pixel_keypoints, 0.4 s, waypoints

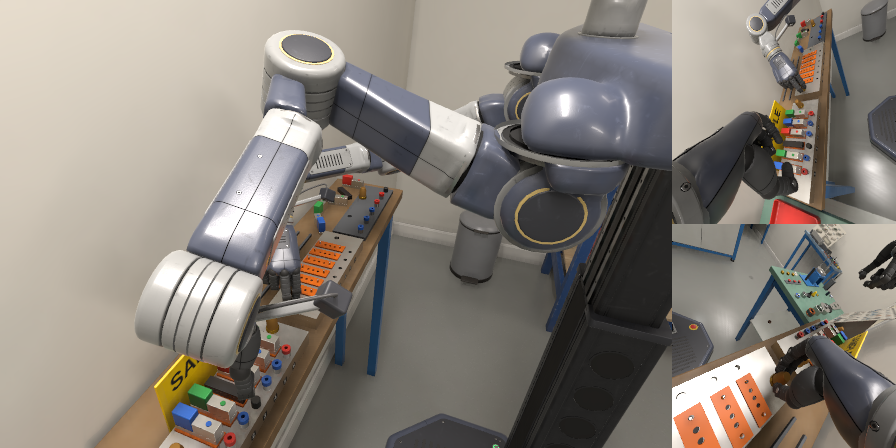R -90 136 797, -2 85 52, 16 52 -84, 13, tips 15 33 124, 23 61 125, 6 62 125, -11 43 56, -22 42 51. L -109 174 486, -2 85 53, 24 51 -82, 18, tips 17 -23 106, 17 -70 107, 6 -44 74, -10 -40 66, -21 -39 60. Base. Camera 581, 2 -85 -52

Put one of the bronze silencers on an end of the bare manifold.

R451527499453596493453607507t501512497i499493498m500494497r500500500l501499500 L398599501411734496409692504t500501501i500500500m500500500r500500499l500500500 B500500500
